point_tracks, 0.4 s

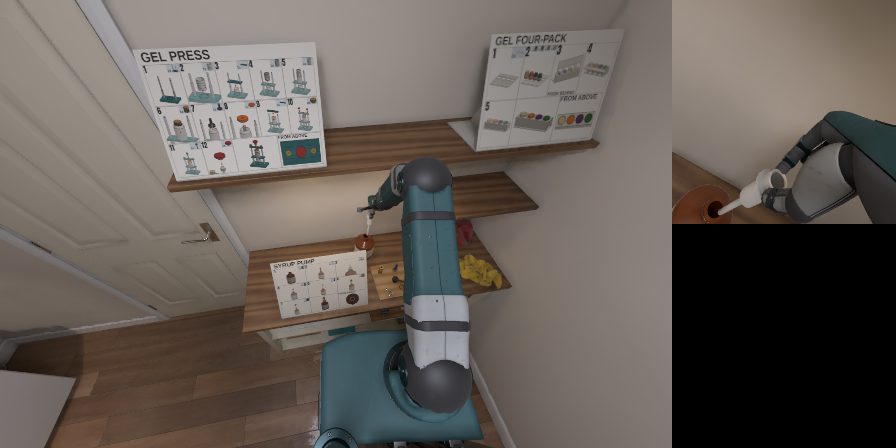R 160 -44 1031, 0 63 78, 1 -78 63, 8, tips 15 32 124, 15 65 125, 7 45 63. Base. Camera 1912, 0 -63 -78
0: (373.2, 194.4, 0.937)
1: (370.0, 215.7, 1.022)
2: (369.5, 211.1, 1.039)
3: (0.015, 0.032, 0.124)
4: (0.015, 0.065, 0.125)
5: (0.007, 0.045, 0.063)
base: (0.000, 0.000, 0.000)

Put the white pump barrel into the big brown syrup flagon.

0: (372.0, 193.5, 0.942)
1: (368.9, 214.2, 1.029)
2: (368.5, 210.9, 1.042)
3: (0.016, 0.043, 0.121)
4: (0.017, 0.054, 0.122)
5: (0.007, 0.044, 0.063)
